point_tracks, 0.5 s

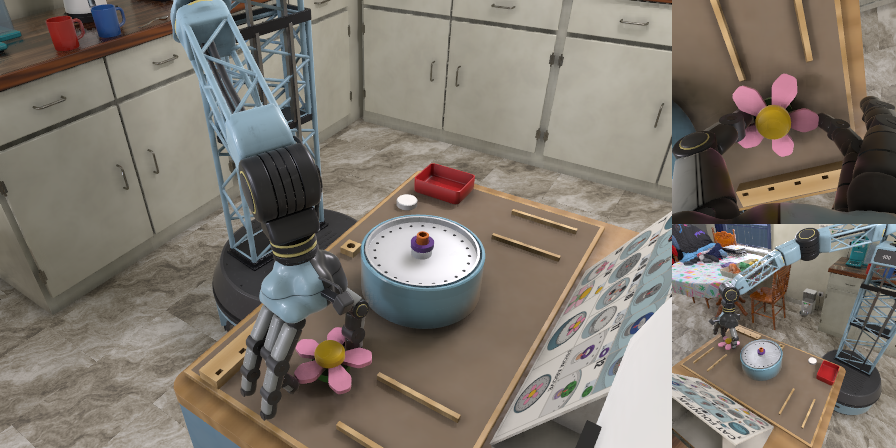R -21 195 796, 18 89 42, -81 37 -45, 86, tips 0 -56 176, 30 105 171, 0 54 178, -30 105 171. Camera 666, -4 -82 -58
0: (304.1, 288.9, 0.745)
1: (350.2, 341.4, 0.820)
2: (289.4, 377.2, 0.772)
3: (0.000, -0.056, 0.176)
4: (0.030, 0.105, 0.171)
5: (0.000, 0.054, 0.178)
6: (-0.030, 0.105, 0.171)

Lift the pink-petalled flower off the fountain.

0: (307.7, 292.2, 0.744)
1: (347.0, 345.8, 0.819)
2: (294.7, 376.3, 0.777)
3: (0.000, -0.052, 0.176)
5: (0.000, 0.047, 0.178)
